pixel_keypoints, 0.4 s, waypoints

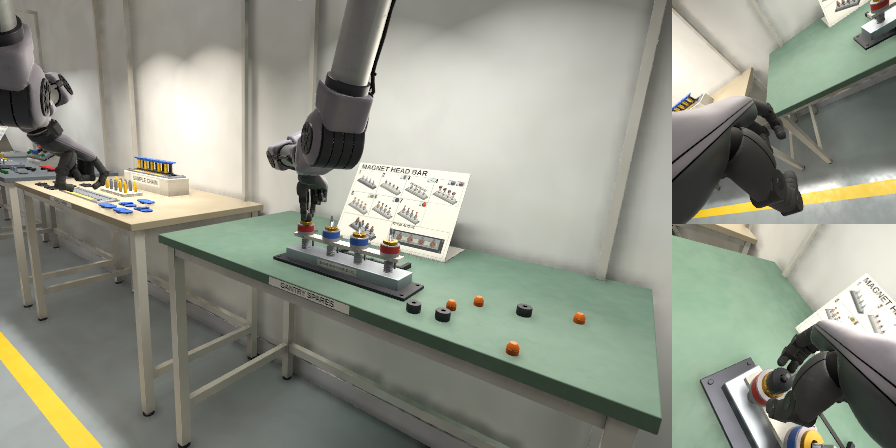R -85 -28 1118, -5 97 23, 15 -22 96, 44, tips 14 18 124, 23 77 125, 5 77 125, -11 40 64, -27 37 57. L -607 -79 941, -5 97 23, -35 20 -91, 26, tips 16 -18 109, 23 -75 110, 5 -43 74, -11 -40 66, -27 -38 59. Base. Camera 1235, 5 -97 -23

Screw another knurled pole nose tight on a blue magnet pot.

R477400459475468463475464458t501499501i500500501m500499500r500500502l500500501 L242373500237451496257447503t500500500i500500500m500500499r500500500l500500500 B500500500
